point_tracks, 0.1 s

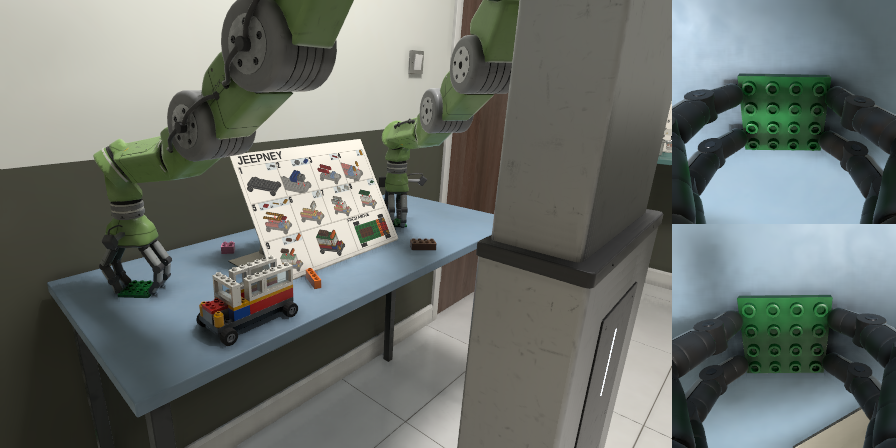R 182 -14 1328, 0 95 31, 1 31 -95, 57, tips 19 -36 146, 18 38 146, -18 37 146, -18 -36 146. L -410 125 894, 0 95 31, -100 -2 6, 56, tips 18 36 146, 18 -36 146, -18 -36 146, -18 36 146. Base. Camera 413, 0 -95 -31
0: (395.4, 180.4, 1.291)
1: (392.0, 214.8, 1.365)
2: (395.5, 222.3, 1.291)
3: (0.019, -0.036, 0.146)
4: (0.018, 0.038, 0.146)
5: (-0.018, 0.037, 0.146)
6: (-0.018, -0.036, 0.146)
10: (130.1, 228.3, 0.857)
11: (120.8, 282.4, 0.896)
12: (156.1, 283.4, 0.892)
13: (0.018, 0.036, 0.146)
14: (0.018, -0.036, 0.146)
15: (-0.018, -0.036, 0.146)
16: (-0.018, 0.036, 0.146)
base: (0.000, 0.000, 0.000)

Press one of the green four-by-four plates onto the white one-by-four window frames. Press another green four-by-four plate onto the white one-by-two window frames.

0: (395.6, 180.2, 1.290)
1: (392.6, 215.3, 1.357)
2: (395.5, 221.5, 1.296)
3: (0.019, -0.030, 0.146)
4: (0.018, 0.030, 0.146)
5: (-0.018, 0.031, 0.145)
6: (-0.018, -0.029, 0.145)
10: (129.7, 227.6, 0.857)
11: (125.2, 281.8, 0.896)
12: (150.9, 282.6, 0.892)
13: (0.018, 0.031, 0.146)
14: (0.018, -0.029, 0.145)
15: (-0.018, -0.028, 0.146)
16: (-0.018, 0.029, 0.145)
